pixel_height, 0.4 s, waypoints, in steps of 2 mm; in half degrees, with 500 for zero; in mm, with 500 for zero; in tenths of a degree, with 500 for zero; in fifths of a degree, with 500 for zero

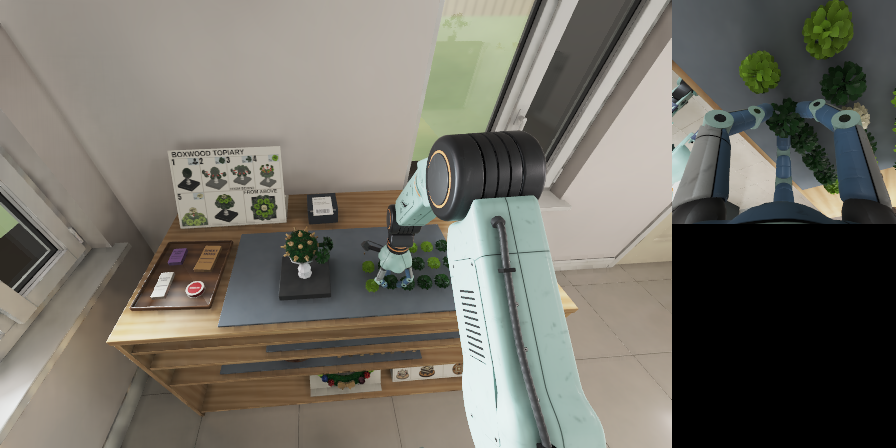R 168 691 508, 0 100 0, 82 0 58, 33, tips 0 -22 145, 21 11 146, -23 13 146. Base. Head -20 42. Camera 1526, 0 67 74, 100 0 0

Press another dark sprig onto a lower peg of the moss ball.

R389267441517507503485t500523488i468483478m533482479 B500500500 E501500
